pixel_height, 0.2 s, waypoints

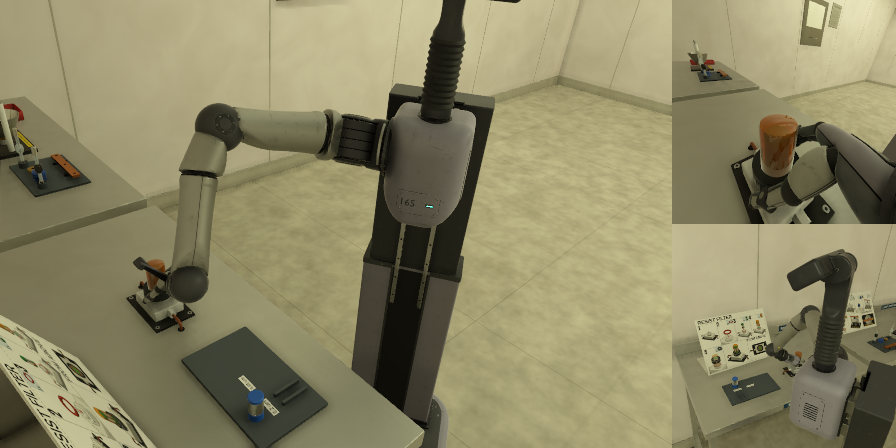R -329 721 885, -67 72 18, 26 0 97, 69, tips 13 -2 104, 20 80 105, 5 79 105, -8 34 51. Base. Camera 776, 4 52 85, 100 -7 0

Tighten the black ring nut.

R159287055500457499491t499505500i500495500m500495500r500500505 B500500500
